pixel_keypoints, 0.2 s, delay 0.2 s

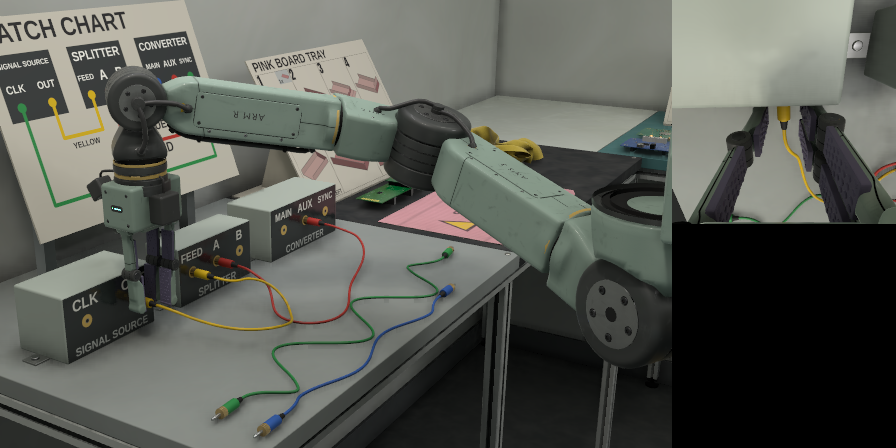R -234 86 1133, 0 95 31, 55 -26 79, 28. Camera 489, 0 -95 -31

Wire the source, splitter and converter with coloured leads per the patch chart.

R329443480312589483335571487
